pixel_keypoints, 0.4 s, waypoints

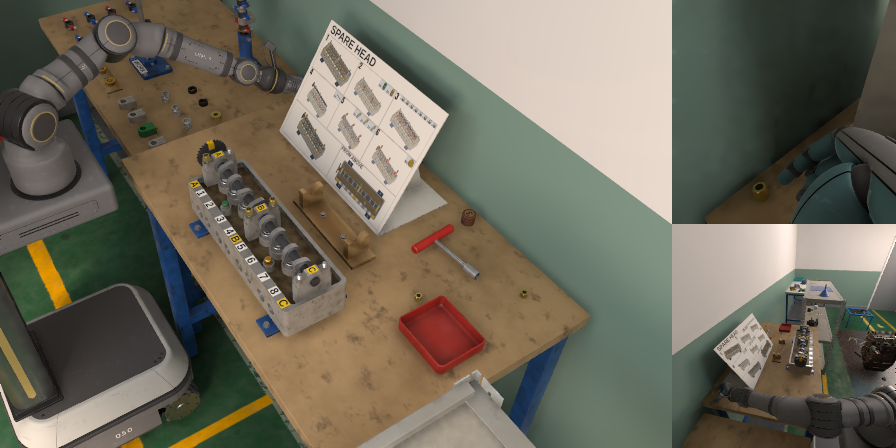R -47 -354 1838, 44 -9 89, 84 40 -37, 29, tips 13 10 104, 13 68 106, 5 36 62. Base. Camera 1101, 2 -70 -72

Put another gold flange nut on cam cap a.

R470296497483296498502308496t500500500i500500500m500500500
